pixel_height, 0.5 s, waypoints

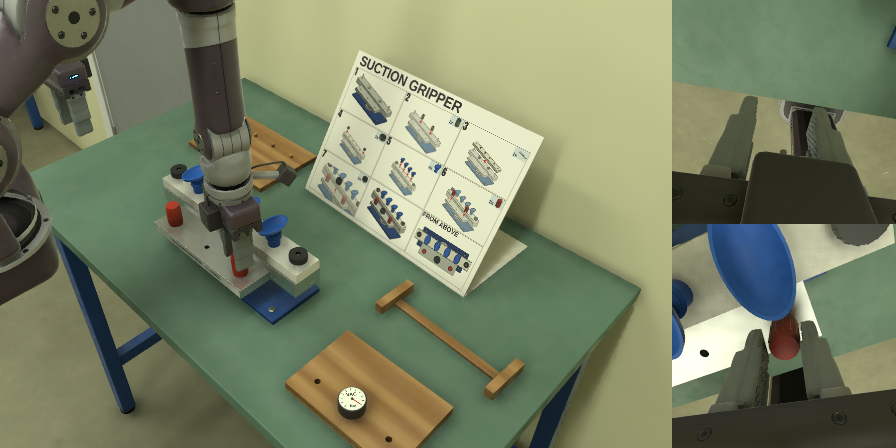R -154 707 745, 0 100 0, 56 0 -83, 29. L -467 626 1005, 0 100 0, 71 0 -70, 44. Base. Camera 838, 0 65 76, 100 0 0

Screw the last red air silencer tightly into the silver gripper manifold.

R237253131500500500491 L075121212 B500500500
